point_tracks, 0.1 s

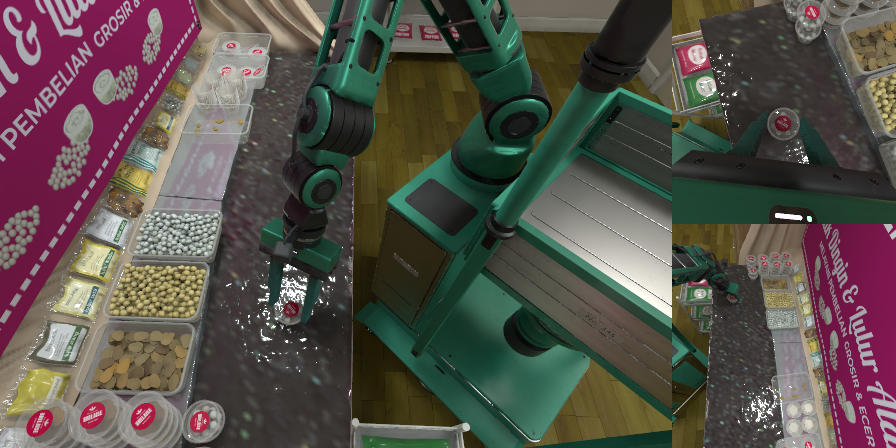R -87 155 679, -19 81 56, -89 -38 25, 59. Camera 711, 1 -56 -83
0: (297.3, 257.1, 0.612)
1: (307.3, 314.6, 0.669)
2: (271.3, 296.1, 0.689)

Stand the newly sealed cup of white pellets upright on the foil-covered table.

0: (299.2, 266.0, 0.618)
1: (307.6, 321.8, 0.675)
2: (274.1, 304.3, 0.694)
